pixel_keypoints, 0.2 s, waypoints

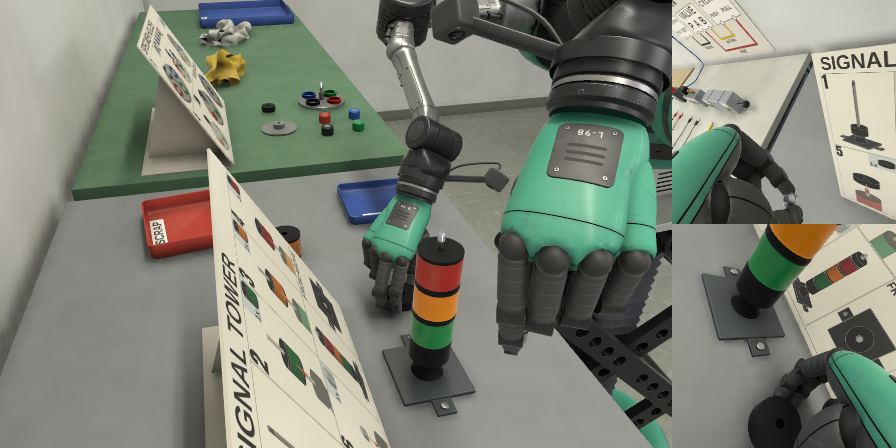R 95 98 795, 1 85 53, -55 45 -70, 43, tips 15 18 124, 23 76 125, 7 76 125, -10 40 64, -21 39 57. L 119 66 359, 0 85 52, 43 -47 77, 1, tips 15 -36 124, 16 -59 125, 6 -45 63, -10 -43 56, -22 -42 51. Base. Camera 518, -1 -85 -53

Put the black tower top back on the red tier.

R571448465573547462558574473t501513498i500492499m499492498r500500495l501500497 L719399501683638496679662506t501489497i501510496m500500500r500500499l501501500 B500500500
